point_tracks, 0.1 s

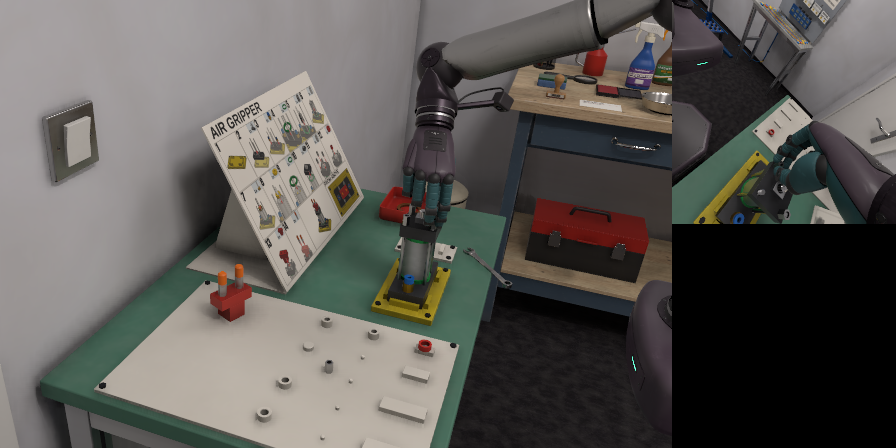R 153 -11 998, -6 89 45, -12 44 -89, 2, tips 15 38 124, 24 56 126, 6 54 125, -10 40 63, -21 39 56. Base. Camera 588, 6 -89 -46
0: (443.4, 143.2, 0.943)
1: (432.6, 212.9, 1.007)
2: (432.8, 218.9, 0.988)
3: (0.015, 0.038, 0.124)
4: (0.024, 0.056, 0.126)
5: (0.006, 0.054, 0.125)
6: (-0.010, 0.040, 0.063)
7: (-0.021, 0.039, 0.056)
base: (0.000, 0.000, 0.000)

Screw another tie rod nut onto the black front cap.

0: (444.2, 143.4, 0.943)
1: (436.4, 214.0, 1.004)
2: (430.3, 218.2, 0.990)
3: (0.015, 0.045, 0.122)
4: (0.023, 0.050, 0.123)
5: (0.006, 0.050, 0.123)
6: (-0.010, 0.040, 0.060)
7: (-0.020, 0.040, 0.055)
